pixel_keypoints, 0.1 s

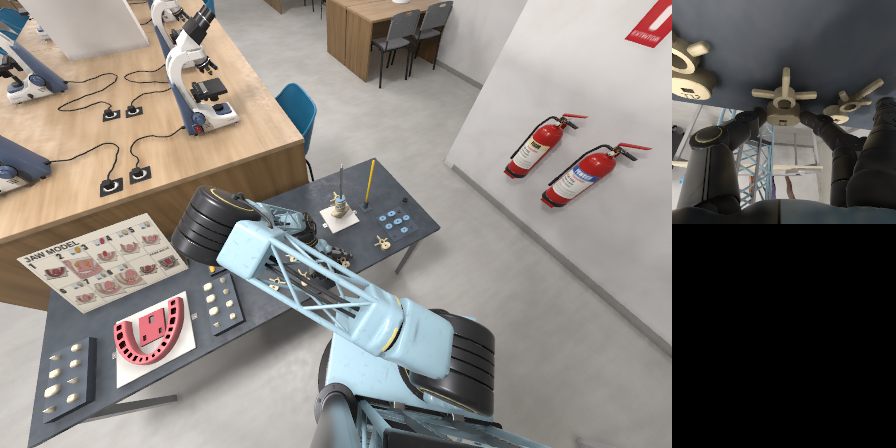R -33 214 1008, 37 77 52, 72 -59 36, 41, tips 0 -34 176, 30 119 162, 0 31 177, -30 119 162. Camera 998, 0 -54 -84

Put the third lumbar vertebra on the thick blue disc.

R481538480488572483496562478t500515496i500492506m500480494r500492506
